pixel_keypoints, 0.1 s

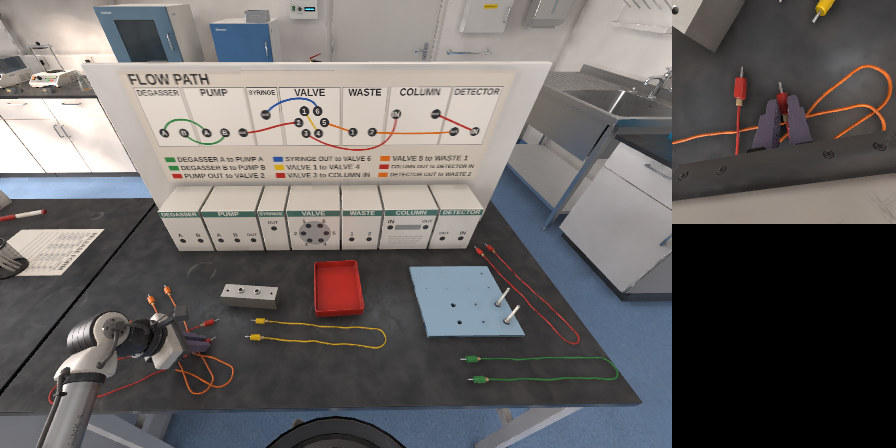R -323 287 650, 37 43 82, 67 49 -56, 11. Base. Head 0 41. Camera 660, 0 -75 -66

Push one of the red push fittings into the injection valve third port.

R318667490363669487366678497 B500500500 E501500
